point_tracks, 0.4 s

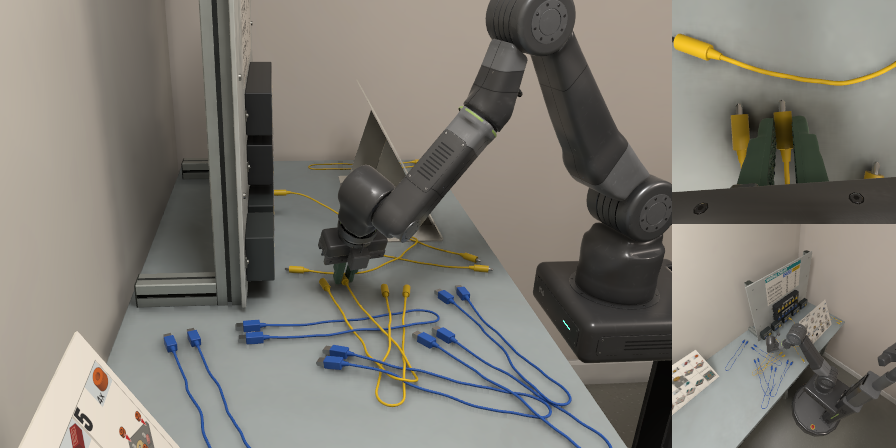R 14 97 1247, -16 65 74, 95 -12 31, 12. Base. Camera 613, 2 -92 -40
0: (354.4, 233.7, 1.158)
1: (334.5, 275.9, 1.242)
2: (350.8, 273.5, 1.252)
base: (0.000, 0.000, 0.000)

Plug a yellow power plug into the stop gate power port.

0: (354.9, 186.1, 1.149)
1: (331.6, 233.4, 1.226)
2: (340.6, 231.1, 1.237)
